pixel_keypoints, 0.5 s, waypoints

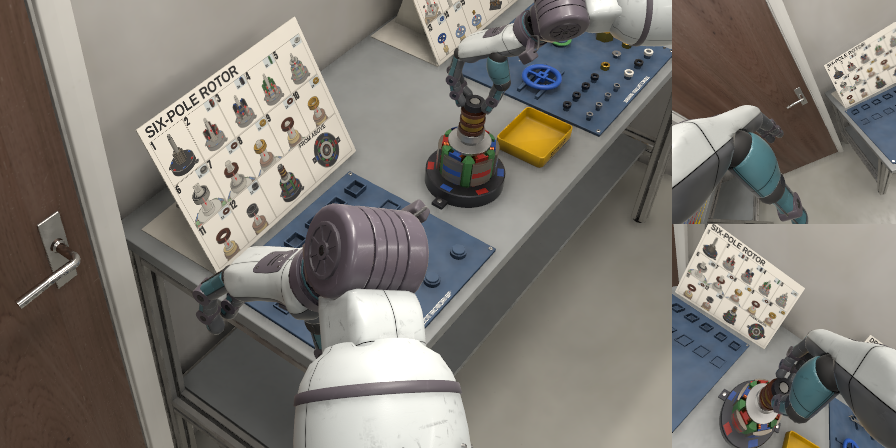R 255 -228 1684, -1 70 71, -81 -42 41, 27, tips 24 34 153, 35 82 154, 9 82 154. L -64 124 1004, 0 70 72, 86 37 -36, 119, tips 21 14 152, 30 -130 154, 6 -130 154. Camera 1242, 0 -70 -72

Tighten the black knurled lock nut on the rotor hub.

R646230501638320500637304502t500528491i497486496m499485494 L436558501495708500389629501m500500500
